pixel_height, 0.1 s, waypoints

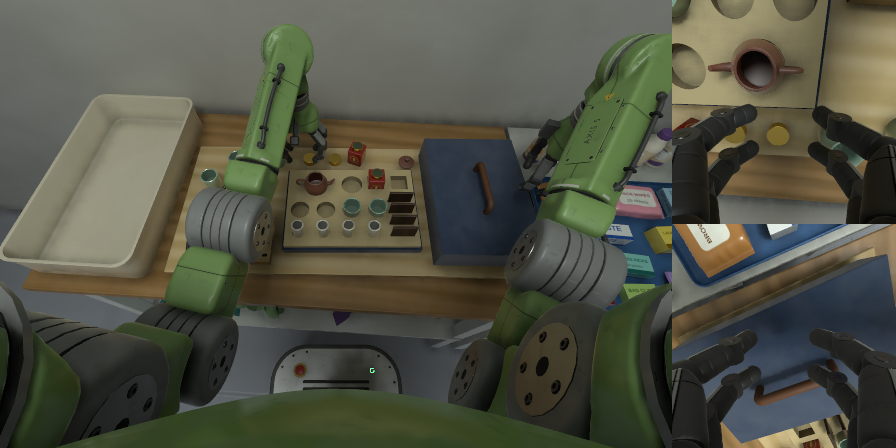R 421 523 388, 0 100 0, -40 0 -92, 44, tips 18 -30 147, 18 30 147, -18 30 147, -18 -30 147. L -82 572 498, 1 100 1, -100 1 -1, 47, tips 19 32 146, 18 -31 146, -18 -31 147, -18 31 147. Base. Head 0 62. Camera 686, 0 88 47, 100 0 0

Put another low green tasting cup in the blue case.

R535176162500501500501t500499499i500500500m500501500r500501500 L287149115501500501499t500500500i500500500m500500500r500500500 B501500500 E501500
